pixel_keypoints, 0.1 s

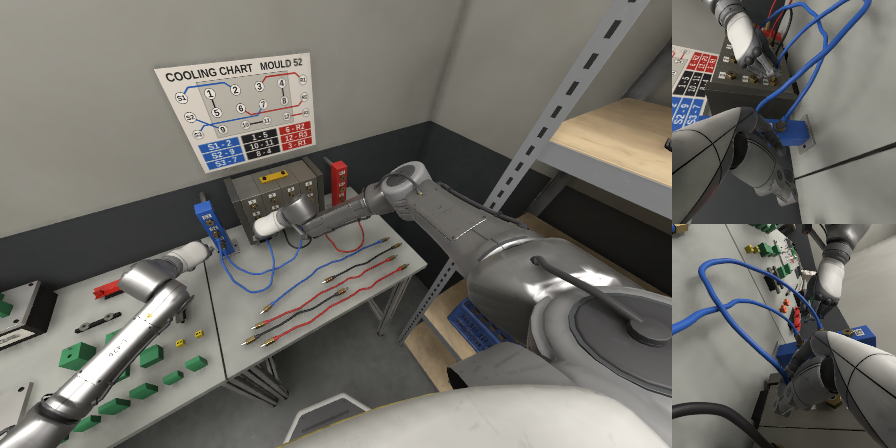R -265 46 840, -33 26 91, -88 26 -39, 0, tips 19 44 121, 20 55 120, 7 48 68, -12 46 60. L -459 117 742, -50 20 84, -62 60 -51, 11, tips 16 -31 122, 18 -71 124, 7 -47 81, -11 -43 71. Base. Camera 713, 0 -69 -73

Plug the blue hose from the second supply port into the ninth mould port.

R429502504431513503425515503t502520490i503484489m500500501r500500500 L361547501358554504365547497t500500500i500500500m500500500r500499499 B500500500
